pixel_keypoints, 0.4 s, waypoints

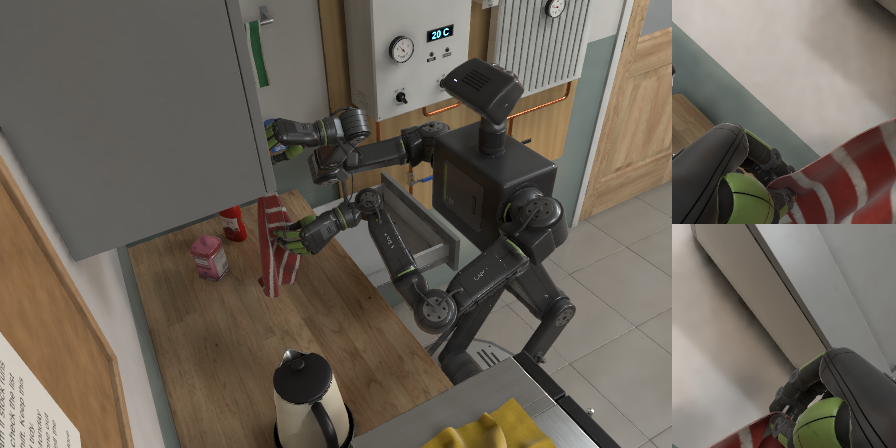R -165 -140 1179, -75 55 37, -61 -36 -70, 0, tips 16 45 122, 22 57 125, 4 56 124, -13 52 122, -27 54 109. L -132 22 1255, -89 8 46, 32 -61 73, 0, tips 16 -49 121, 24 -54 126, 4 -52 124, -13 -48 122, -28 -50 109. Base. Camera 2002, -9 -78 -62

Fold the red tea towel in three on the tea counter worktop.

R464358500t502512495i499491496m500497499r500500500l500500500 L487506498446509499443517498t503481490i495518493m500505497r500501500l501501500 B500500500
